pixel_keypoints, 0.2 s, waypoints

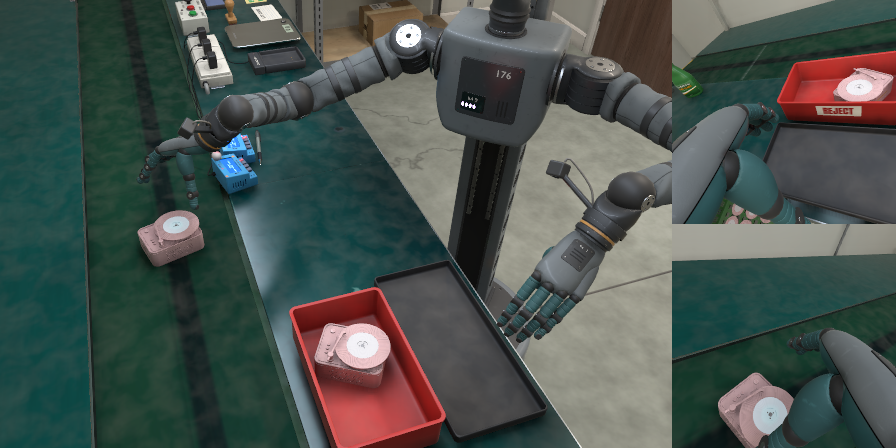R -324 -62 1192, -26 89 38, -85 -40 35, 96, tips 15 -18 121, 22 114 121, 4 116 124, -15 130 111, -36 120 89. L 290 118 957, -31 64 70, 59 -45 67, 96, tips 10 11 123, 21 -116 118, 4 -115 124, -14 -116 119, -28 -114 95. Camera 867, 0 -75 -66

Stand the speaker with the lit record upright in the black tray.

R340376504348482498309443507t500500500i500503497m500500501r500500500l500500500 L729542500t500500500i500501500m499500500r499500500l500500500
